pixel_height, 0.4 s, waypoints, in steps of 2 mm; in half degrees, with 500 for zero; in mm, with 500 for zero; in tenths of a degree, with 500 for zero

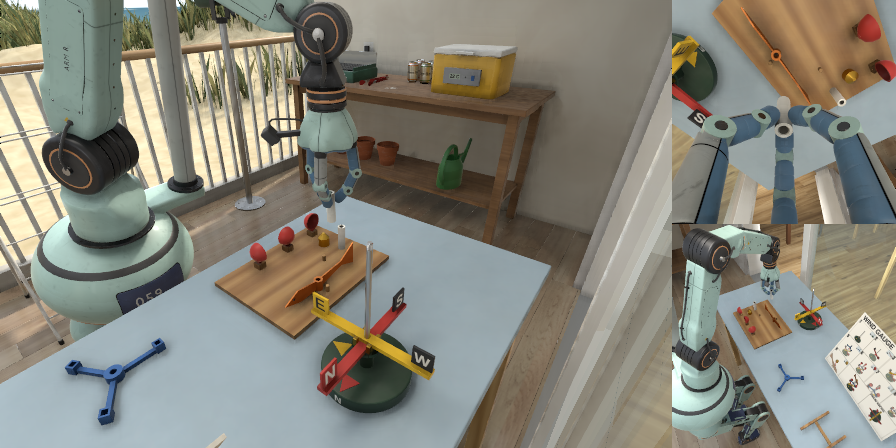R -17 284 576, 0 100 0, 28 0 96, 10, tips 0 -13 147, 11 7 147, -11 7 146. Base. Camera 1240, -1 51 86, 100 2 0

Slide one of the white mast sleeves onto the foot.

R344186508500505500490t500511494i487490492m510493494 B500500500
